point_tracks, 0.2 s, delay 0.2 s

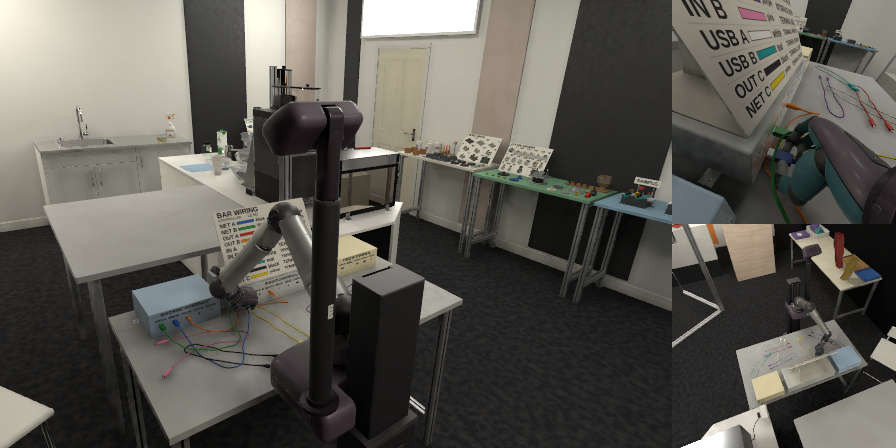R -355 313 1617, -26 69 68, 78 -26 56, 5, tips 18 33 107, 18 59 109, 7 45 62, -10 43 56, -22 42 51. Base. Camera 901, 4 -94 -34
0: (245.8, 286.6, 1.535)
1: (239.3, 306.1, 1.610)
2: (245.1, 303.7, 1.624)
3: (0.018, 0.033, 0.107)
4: (0.018, 0.059, 0.109)
5: (0.007, 0.045, 0.062)
6: (-0.010, 0.043, 0.056)
7: (-0.022, 0.042, 0.051)
base: (0.000, 0.000, 0.000)

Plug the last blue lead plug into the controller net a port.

0: (244.5, 285.0, 1.545)
1: (238.6, 304.3, 1.620)
2: (243.3, 302.4, 1.632)
3: (0.019, 0.046, 0.100)
4: (0.021, 0.045, 0.101)
6: (-0.010, 0.043, 0.055)
7: (-0.021, 0.042, 0.051)
